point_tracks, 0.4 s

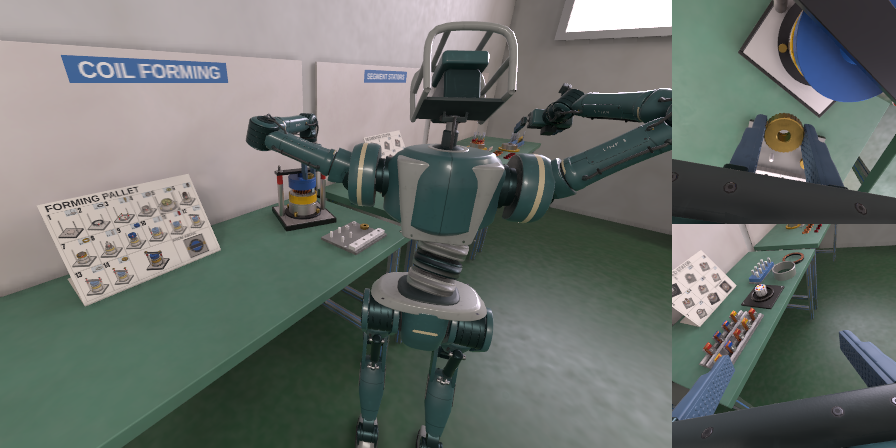R 687 -322 1056, 19 5 98, 98 11 -19, 110. L -109 -198 1251, 0 90 44, 62 -34 70, 36. Base. Camera 599, 2 -90 -43
0: (552.5, 115.6, 0.938)
1: (514.2, 128.2, 1.068)
2: (555.8, 130.3, 1.043)
10: (307.1, 144.5, 1.198)
11: (312.8, 172.8, 1.270)
12: (303.4, 175.9, 1.231)
base: (0.000, 0.000, 0.000)

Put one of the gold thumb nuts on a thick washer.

0: (552.4, 115.6, 0.938)
1: (514.2, 128.2, 1.068)
2: (555.8, 130.3, 1.044)
10: (286.3, 130.8, 1.208)
11: (289.2, 160.3, 1.269)
12: (286.5, 161.5, 1.252)
